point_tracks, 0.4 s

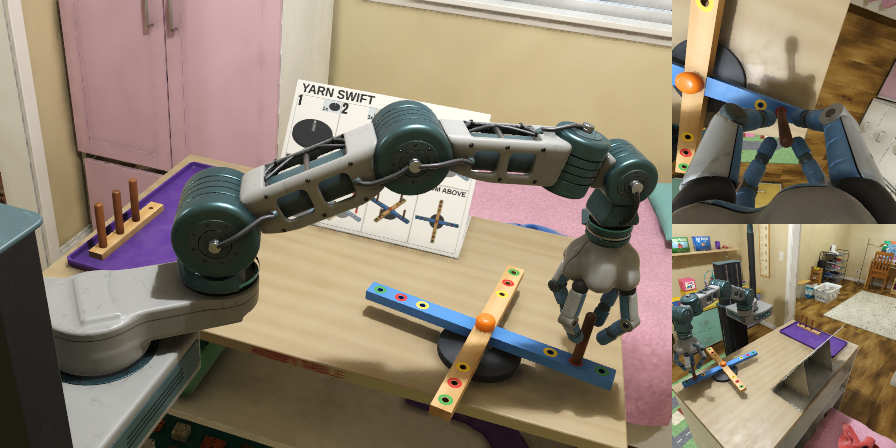R 382 153 1046, 2 85 53, 64 40 -66, 36, tips 0 -28 157, 27 0 157, 0 27 158, -27 0 157. Base. Camera 773, 7 -85 -51
0: (600.9, 258.8, 0.983)
1: (570.7, 314.8, 1.065)
2: (603.1, 333.0, 1.028)
3: (0.000, -0.028, 0.157)
4: (0.027, 0.000, 0.157)
5: (0.000, 0.027, 0.158)
6: (-0.027, 0.000, 0.157)
base: (0.000, 0.000, 0.000)

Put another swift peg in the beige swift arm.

0: (604.1, 249.2, 0.974)
1: (573.3, 306.3, 1.056)
2: (606.3, 324.5, 1.019)
5: (0.000, 0.028, 0.158)
